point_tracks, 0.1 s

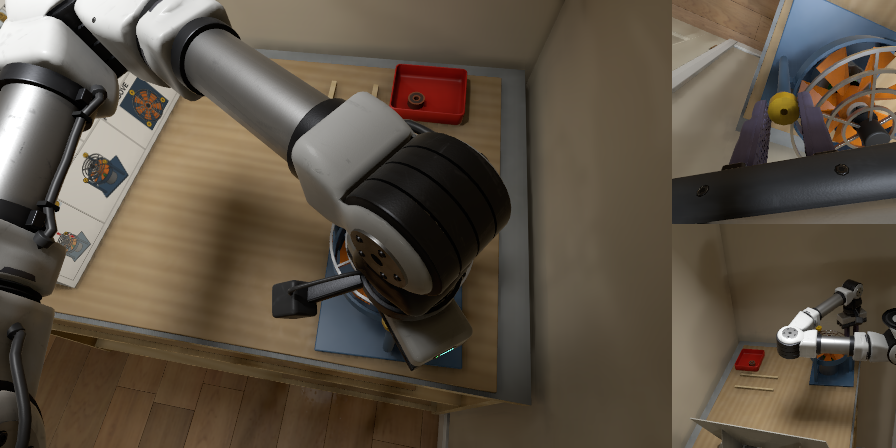R 60 93 413, 6 44 90, -43 -80 42, 26. Base. Camera 605, -6 -44 -90
0: (405.3, 277.7, 0.306)
1: (406.4, 337.5, 0.404)
2: (383.6, 296.3, 0.423)
base: (0.000, 0.000, 0.000)

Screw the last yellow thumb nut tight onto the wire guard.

0: (407.9, 277.9, 0.308)
1: (396.6, 326.5, 0.411)
2: (397.0, 306.7, 0.420)
